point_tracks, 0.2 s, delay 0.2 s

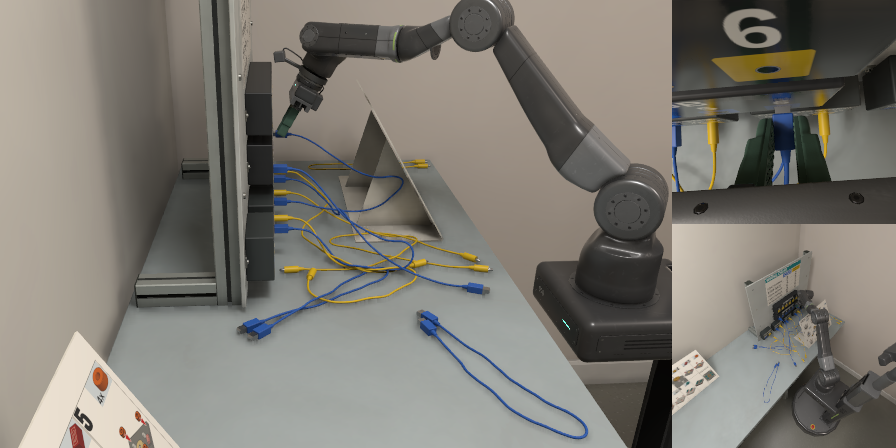R -124 -220 1553, -50 81 31, -8 -41 91, 15. Base. Camera 613, 2 -92 -40
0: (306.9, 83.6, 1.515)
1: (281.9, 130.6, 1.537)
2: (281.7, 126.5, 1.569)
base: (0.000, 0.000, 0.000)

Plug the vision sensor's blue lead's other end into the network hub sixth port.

0: (303.5, 84.4, 1.516)
1: (277.4, 129.9, 1.543)
2: (277.3, 127.5, 1.561)
